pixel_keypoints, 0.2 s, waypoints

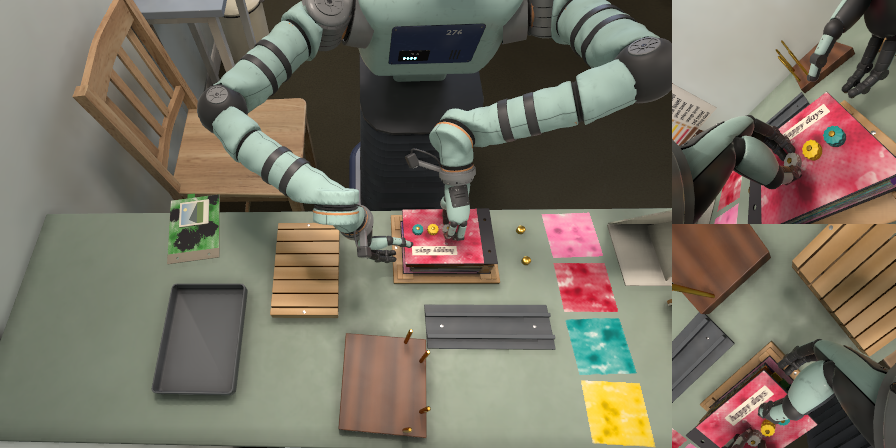R 125 52 848, 93 18 33, -38 41 83, 51, tips 13 8 105, 20 71 106, 5 71 106. L 232 7 874, 6 47 88, -19 -86 47, 15, tips 12 -24 104, 20 -52 105, 5 -53 105. Base. Camera 883, -5 -45 -89

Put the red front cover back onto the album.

R506522500571527497552548503t500501500i500501500m500500500 L623459504609499499612512507t501489497i499506498m500507497 B500500500
